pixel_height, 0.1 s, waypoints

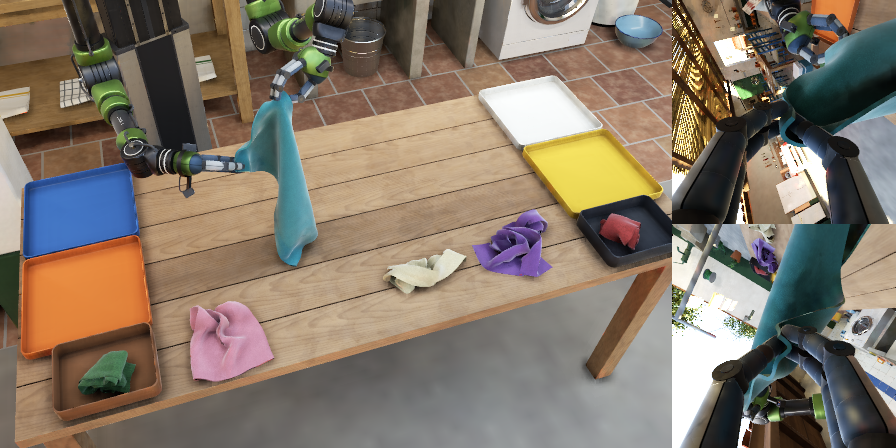R -250 1053 1145, 92 30 24, -37 56 74, 0, tips 0 -7 147, 12 6 148, -12 6 148. L -136 881 1195, -71 32 -63, 45 89 -5, 0, tips 0 8 147, 12 -4 148, -12 -6 148. Base. Camera 1393, 0 74 67, 100 0 0

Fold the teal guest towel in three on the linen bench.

R234164363481522497500t500512495i500491496m500490496 L287096511504482509500t500488495i500509496m500509496 B500500500
